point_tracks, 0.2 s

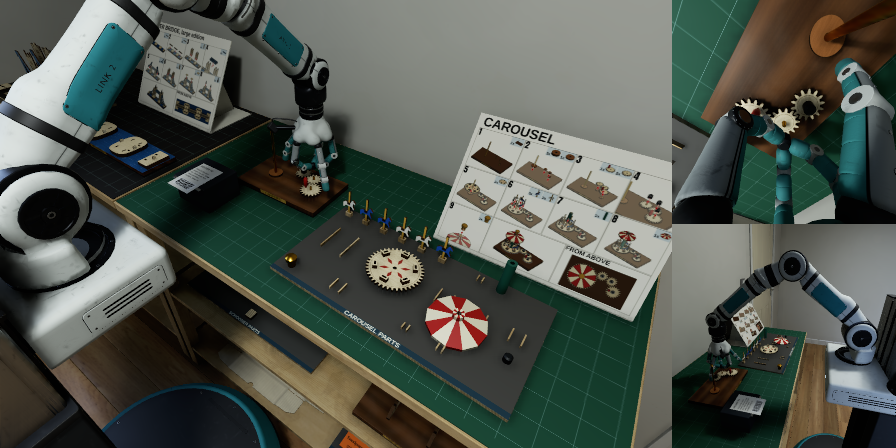R -61 -152 1066, -1 76 64, 79 -39 48, 10, tips 0 -13 132, 90 -29 145, 8 11 132, -8 10 132, -99 -32 140. Base. Camera 644, 1 -76 -65
0: (310.9, 125.3, 0.989)
1: (307.6, 168.4, 1.059)
2: (316.8, 164.7, 1.073)
3: (0.000, -0.013, 0.132)
4: (0.090, -0.029, 0.145)
5: (0.008, 0.011, 0.132)
6: (-0.008, 0.010, 0.132)
7: (-0.099, -0.032, 0.140)
base: (0.000, 0.000, 0.000)

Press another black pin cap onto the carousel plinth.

0: (310.8, 131.4, 1.000)
1: (309.1, 172.9, 1.073)
2: (315.0, 170.5, 1.083)
3: (0.000, 0.004, 0.117)
4: (0.089, -0.029, 0.145)
5: (-0.002, -0.002, 0.119)
6: (0.002, -0.003, 0.119)
7: (-0.099, -0.032, 0.141)
